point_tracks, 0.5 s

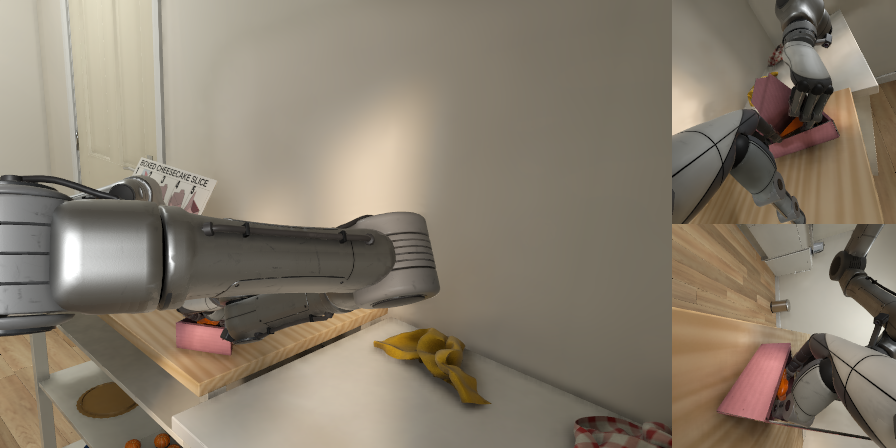R -253 195 1052, 7 51 86, -98 -14 17, 17, tips 14 26 134, 16 70 136, 7 48 72, -11 45 64. L -318 149 1110, -6 96 26, -98 -10 17, 71, tips 9 10 133, 17 -107 136, 6 -47 81, -11 -43 72. Base. Camera 527, 6 -96 -27
0: (191.3, 296.2, 0.949)
1: (218.3, 321.0, 1.049)
2: (201.2, 318.0, 1.055)
3: (0.014, 0.026, 0.134)
4: (0.016, 0.070, 0.136)
5: (0.007, 0.048, 0.072)
6: (-0.011, 0.045, 0.064)
10: (184.4, 239.2, 1.079)
11: (165.7, 290.4, 1.118)
12: (205.6, 295.7, 1.103)
13: (0.009, 0.010, 0.133)
14: (0.017, -0.107, 0.136)
15: (0.006, -0.047, 0.081)
16: (-0.011, -0.043, 0.072)
base: (0.000, 0.000, 0.000)

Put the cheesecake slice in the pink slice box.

0: (192.5, 301.0, 0.953)
1: (215.1, 324.7, 1.054)
2: (205.0, 323.0, 1.057)
3: (0.016, 0.030, 0.133)
4: (0.017, 0.065, 0.135)
6: (-0.011, 0.045, 0.063)
10: (184.5, 239.7, 1.079)
11: (165.8, 290.8, 1.118)
12: (205.7, 296.1, 1.103)
14: (0.016, -0.112, 0.134)
